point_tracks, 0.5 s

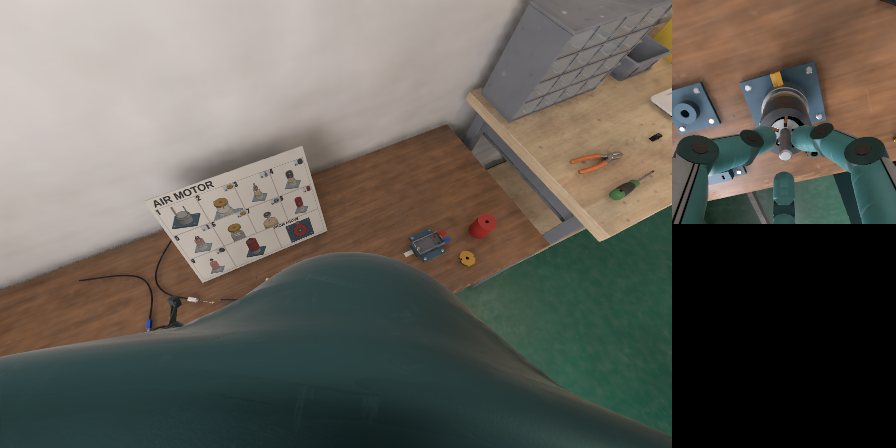R -339 303 689, 0 44 90, 93 32 -16, 29, tips 0 -16 152, 14 8 153, -31 18 153. Base. Camera 868, 0 -44 -90
0: (169.5, 344.9, 0.581)
1: (187.0, 343.6, 0.693)
2: (204.1, 351.5, 0.685)
3: (0.000, -0.016, 0.152)
4: (0.014, 0.008, 0.153)
5: (-0.031, 0.018, 0.153)
base: (0.000, 0.000, 0.000)

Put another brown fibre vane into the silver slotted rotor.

0: (150.4, 353.3, 0.543)
1: (170.7, 350.2, 0.654)
2: (191.5, 359.1, 0.646)
5: (-0.040, 0.023, 0.153)
